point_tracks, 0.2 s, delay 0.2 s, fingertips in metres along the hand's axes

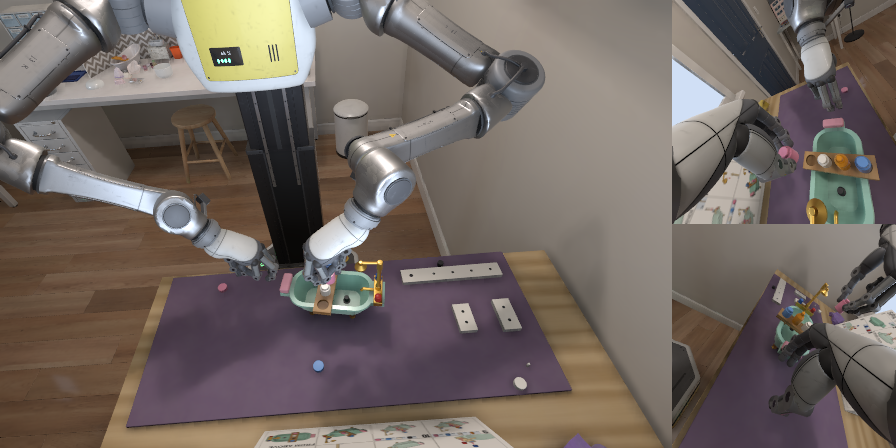R -195 114 822, 5 69 72, 99 7 -14, 57, tips 13 14 134, 26 87 136, 7 87 135, -11 44 71. L -15 96 687, 4 70 72, 90 -34 28, 16, tips 16 -33 134, 25 -65 135, 7 -66 136, -11 -46 61. Base. Camera 780, -5 -69 -72
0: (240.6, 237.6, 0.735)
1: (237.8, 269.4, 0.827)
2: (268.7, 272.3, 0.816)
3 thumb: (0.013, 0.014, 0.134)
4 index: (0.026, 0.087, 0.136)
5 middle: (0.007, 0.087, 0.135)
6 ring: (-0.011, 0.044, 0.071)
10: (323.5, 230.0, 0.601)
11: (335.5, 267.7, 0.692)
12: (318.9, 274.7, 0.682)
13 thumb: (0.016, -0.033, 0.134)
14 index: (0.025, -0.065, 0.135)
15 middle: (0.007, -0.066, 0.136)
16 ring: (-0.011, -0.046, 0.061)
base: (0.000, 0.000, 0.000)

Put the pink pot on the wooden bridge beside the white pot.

0: (240.6, 237.5, 0.735)
1: (237.8, 269.4, 0.827)
2: (268.7, 272.2, 0.816)
3 thumb: (0.012, 0.014, 0.134)
6 ring: (-0.011, 0.044, 0.070)
10: (316.2, 255.5, 0.650)
11: (324.7, 289.6, 0.738)
12: (315.4, 293.1, 0.733)
13 thumb: (0.015, -0.045, 0.131)
14 index: (0.024, -0.060, 0.134)
15 middle: (0.007, -0.059, 0.133)
base: (0.000, 0.000, -0.001)
